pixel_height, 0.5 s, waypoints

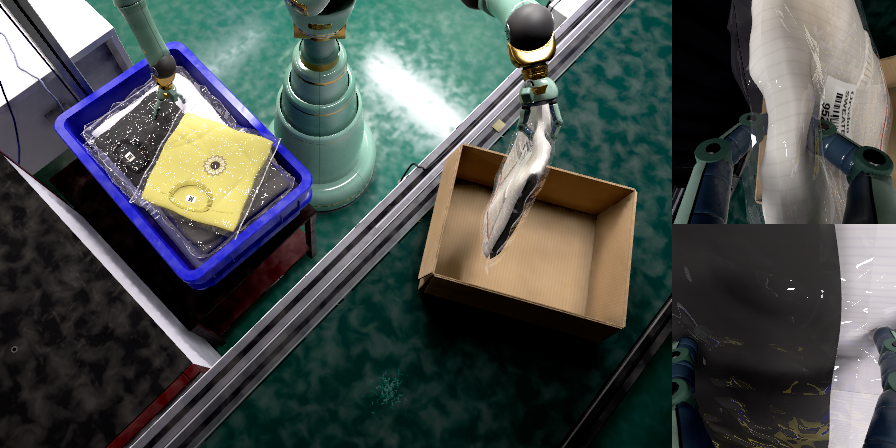R -435 1276 786, -15 98 -15, 70 21 68, 83, tips 0 -50 96, 0 50 96. L 352 693 382, 25 54 -80, -74 65 20, 1, tips 0 9 95, 0 -3 96. Camera 1486, 3 94 33, 100 -4 0

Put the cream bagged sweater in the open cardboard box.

R169108208500500500500t500500500i500500500 L543140793500500501499t500484491i500521484
